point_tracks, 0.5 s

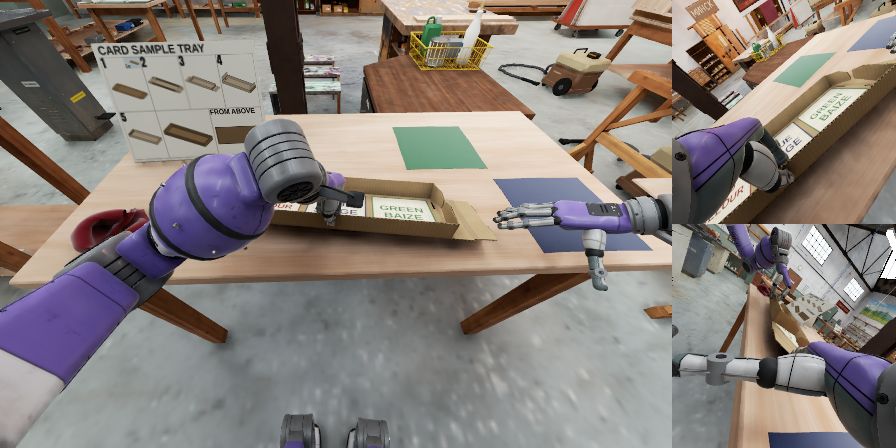R 430 39 491, -24 52 82, -88 -47 4, 96, tips 113 -9 61, 23 126 113, 4 132 118, -14 128 113. L -8 -11 454, 2 66 75, -28 73 -62, 0, tips 15 -40 124, 21 -53 125, 4 -52 125, -13 -48 119. Base. Camera 1273, 0 -62 -79
0: (596.9, 210.0, 0.392)
1: (555.6, 253.5, 0.488)
2: (507.0, 228.4, 0.493)
3: (0.113, -0.009, 0.061)
4: (0.023, 0.126, 0.113)
5: (0.004, 0.132, 0.118)
6: (-0.014, 0.128, 0.113)
10: (328.3, 167.6, 0.364)
11: (329.6, 221.0, 0.448)
12: (332.5, 214.0, 0.461)
13: (0.015, -0.040, 0.124)
14: (0.021, -0.053, 0.125)
15: (0.004, -0.052, 0.125)
16: (-0.013, -0.048, 0.119)
base: (0.000, 0.000, 0.000)

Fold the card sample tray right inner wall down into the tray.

0: (569.7, 219.1, 0.419)
1: (536.1, 258.3, 0.516)
2: (490.0, 235.8, 0.520)
3: (0.121, -0.001, 0.036)
4: (0.023, 0.127, 0.113)
5: (0.004, 0.131, 0.118)
6: (-0.015, 0.127, 0.113)
10: (328.2, 167.8, 0.364)
11: (329.5, 221.1, 0.448)
12: (332.4, 214.1, 0.461)
13: (0.014, -0.067, 0.111)
14: (0.019, -0.032, 0.116)
15: (0.004, -0.050, 0.124)
16: (-0.012, -0.044, 0.117)
